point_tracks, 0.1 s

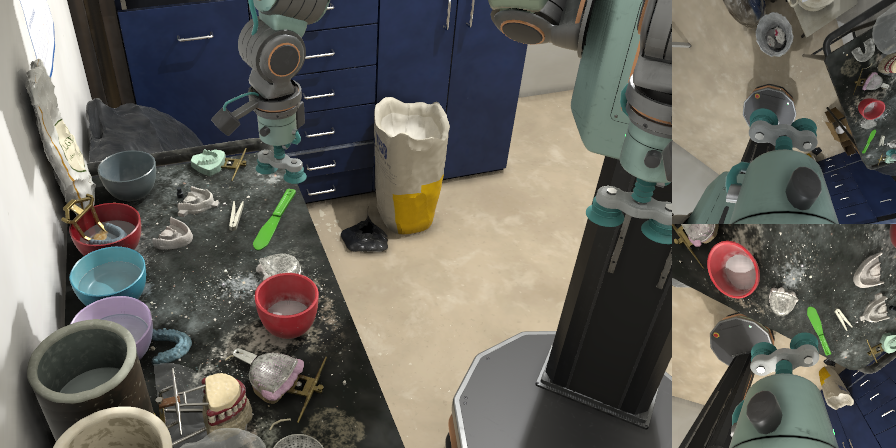R -79 -74 1013, 1 78 63, -87 -30 39, 40. L 260 -1 618, 1 78 63, -87 -30 39, 40. Camera 761, -1 -78 -63
0: (274.4, 97.2, 0.938)
1: (297.6, 177.2, 1.002)
2: (262.5, 165.9, 1.025)
10: (671.8, 100.9, 0.543)
11: (597.0, 212.2, 0.629)
12: (667.8, 232.9, 0.606)

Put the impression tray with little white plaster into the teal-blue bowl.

0: (266.9, 126.2, 0.961)
1: (289.6, 202.8, 1.025)
2: (255.4, 191.0, 1.048)
10: (672.6, 100.7, 0.542)
11: (597.6, 212.1, 0.629)
12: (668.4, 232.8, 0.606)
